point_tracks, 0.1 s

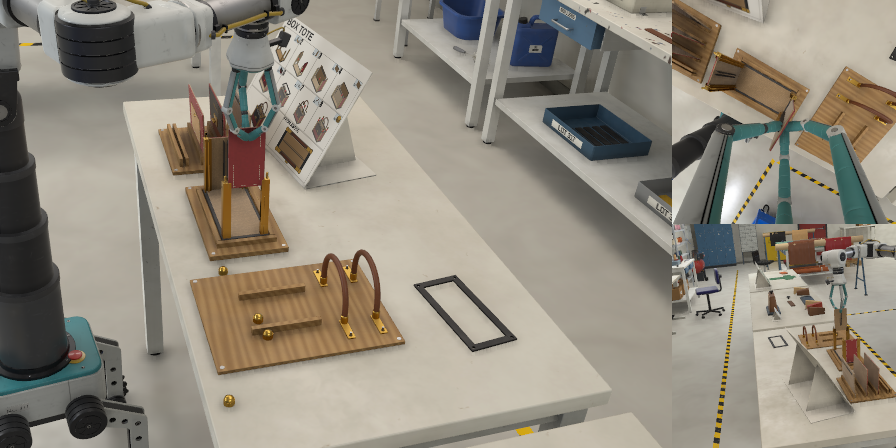R -164 -165 1514, -10 80 59, 30 59 -75, 0, tips 0 -9 198, 4 2 197, -3 3 197. Base. Camera 909, 8 -85 -53
0: (248.6, 75.3, 1.443)
1: (245.4, 131.2, 1.521)
2: (247.7, 136.7, 1.506)
3: (0.000, -0.009, 0.198)
4: (0.004, 0.002, 0.197)
5: (-0.003, 0.003, 0.197)
base: (0.000, 0.000, 0.000)

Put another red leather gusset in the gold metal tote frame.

0: (248.3, 79.6, 1.447)
1: (243.2, 130.4, 1.539)
2: (249.4, 145.5, 1.498)
3: (0.000, 0.015, 0.187)
4: (-0.024, -0.014, 0.181)
5: (0.024, -0.014, 0.181)
